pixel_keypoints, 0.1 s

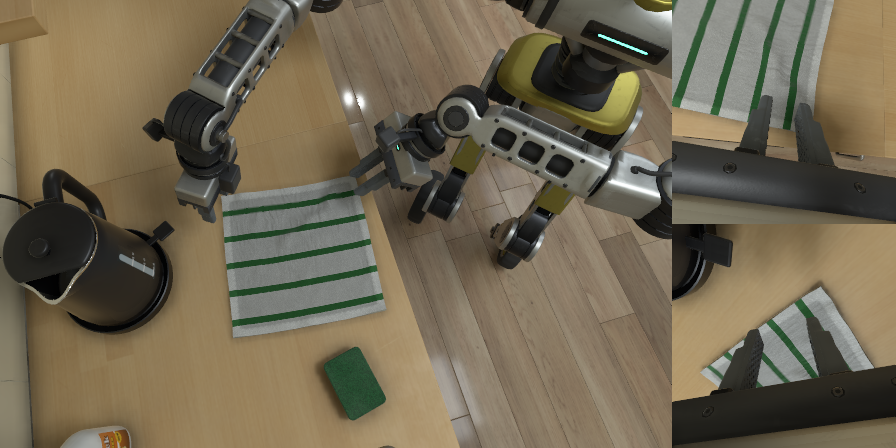R -198 -36 766, -12 44 89, 28 -85 45, 44. L 41 -72 781, -64 40 65, -21 -91 35, 24. Camera 1706, 0 -34 -94

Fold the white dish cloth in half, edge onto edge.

R365419487374501494379448490 L580387482525422492530458492
